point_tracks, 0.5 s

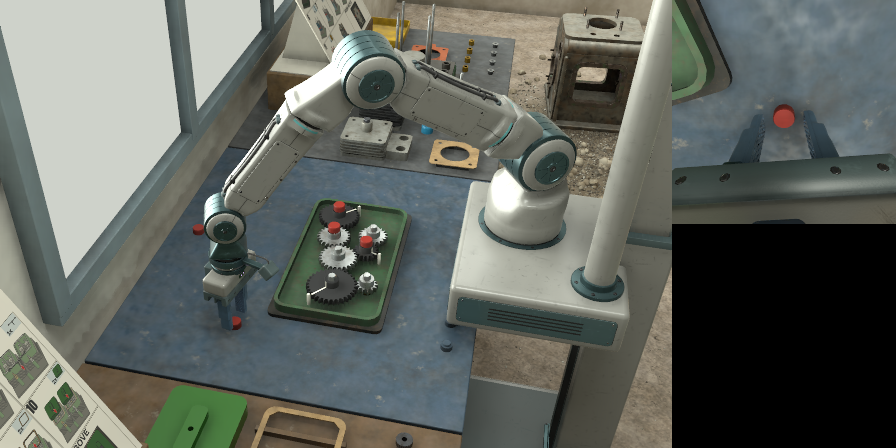R -190 169 1478, -1 80 60, -42 54 -73, 41. Base. Camera 1039, 1 -80 -60
0: (228.4, 263.9, 1.407)
1: (241.4, 303.4, 1.501)
2: (224.6, 323.9, 1.456)
base: (0.000, 0.000, 0.000)

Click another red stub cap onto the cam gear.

0: (229.2, 269.0, 1.415)
1: (242.0, 308.0, 1.509)
2: (225.3, 328.4, 1.464)
